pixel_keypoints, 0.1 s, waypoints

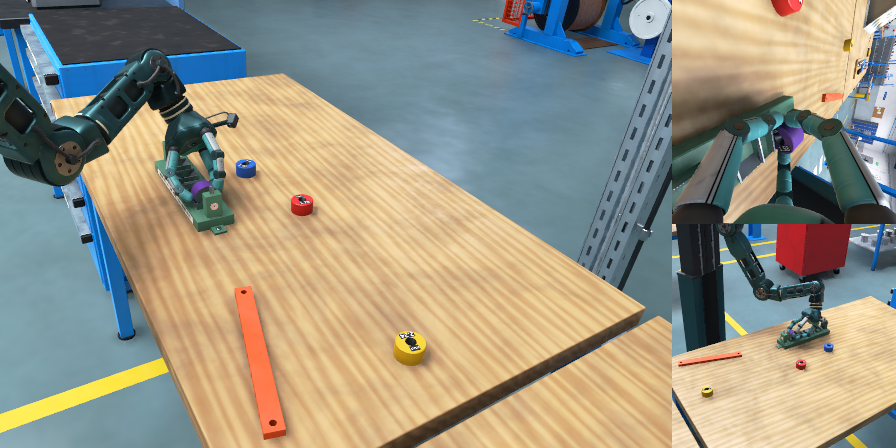R -230 -71 1020, 44 88 -20, -18 -13 -98, 30, tips 0 -10 153, 9 5 152, -42 24 153. Base. Camera 551, 6 -84 -54

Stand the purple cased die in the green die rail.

R353362499384447507370436491t500491499i500500501m484509499 B500500500
